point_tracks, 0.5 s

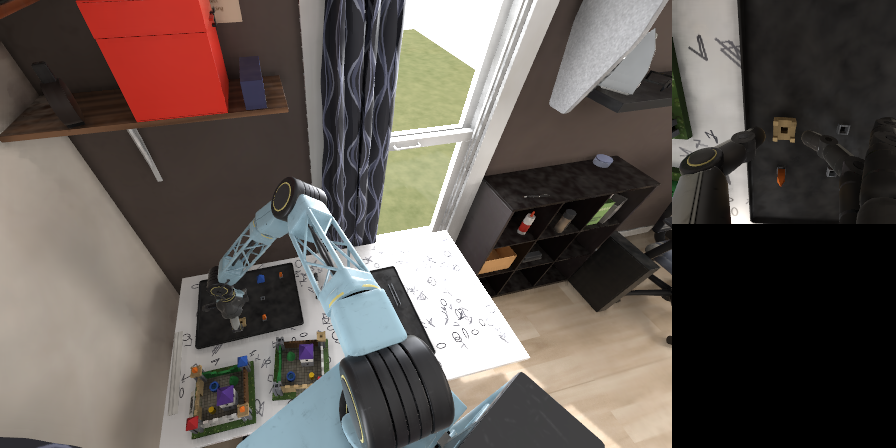R -398 390 1255, 1 69 72, -26 -69 67, 49, tips 0 -37 176, 30 119 162, 0 34 178, -30 122 159. Base. Camera 1230, 0 -69 -72
0: (230.7, 303.0, 1.168)
1: (238.6, 325.4, 1.231)
2: (237.9, 310.4, 1.278)
3: (0.000, -0.037, 0.176)
4: (0.030, 0.119, 0.162)
5: (0.000, 0.034, 0.178)
6: (-0.030, 0.122, 0.159)
base: (0.000, 0.000, 0.000)

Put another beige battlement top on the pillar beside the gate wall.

0: (232.9, 306.0, 1.187)
1: (240.5, 327.5, 1.251)
2: (239.7, 313.3, 1.295)
3: (0.000, -0.036, 0.176)
4: (0.030, 0.124, 0.157)
5: (0.000, 0.033, 0.178)
6: (-0.030, 0.126, 0.156)
